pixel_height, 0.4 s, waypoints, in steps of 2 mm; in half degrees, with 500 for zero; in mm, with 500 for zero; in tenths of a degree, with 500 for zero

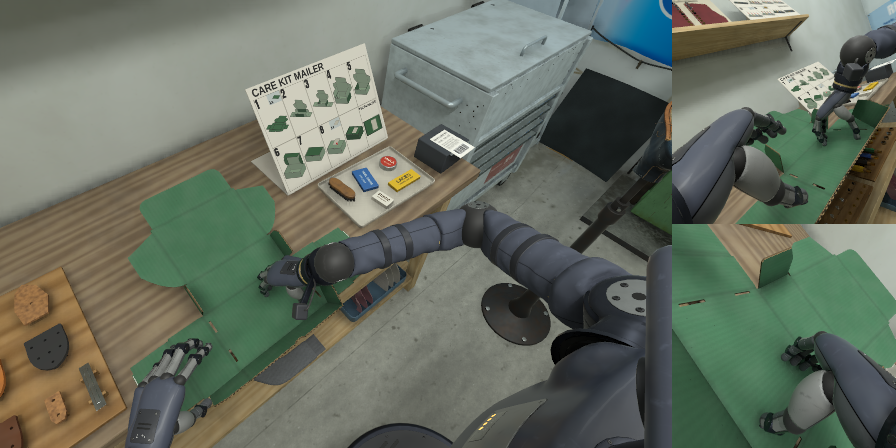R -88 741 384, -2 100 0, -92 -2 40, 74, tips 16 2 124, 21 90 126, 4 93 125, -13 91 122, -27 93 108. L -194 630 177, 23 75 62, 7 62 -78, 80, tips 15 -3 126, 21 -96 126, 4 -100 125, -12 -98 122, -28 -99 105. Base. Camera 1578, 3 78 63, 100 -4 0

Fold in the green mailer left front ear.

R285298412502499501484t492505500i500501499m501496501r500500500l500500500 L217386458510506507501t500501499i500501500m500503500r500501500l500500500 B500500499
